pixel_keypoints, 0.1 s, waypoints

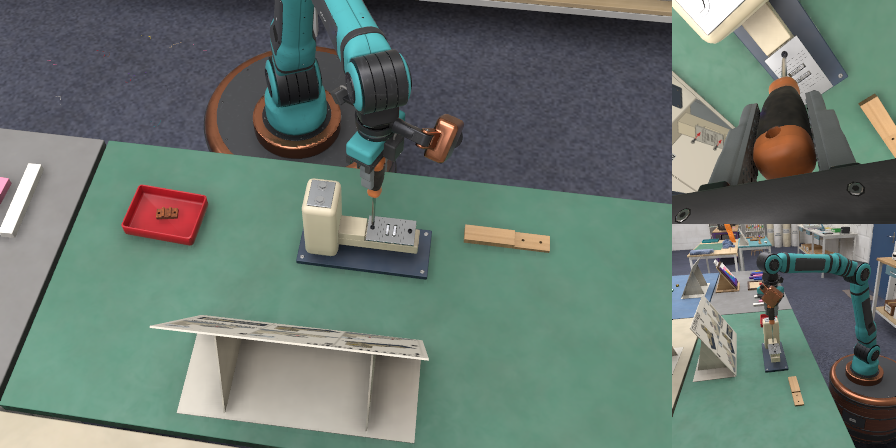R 67 -88 1312, 1 56 83, 56 -69 46, 33. Camera 1295, -2 -55 -83

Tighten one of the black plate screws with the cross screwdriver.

R539362504537436509538422500
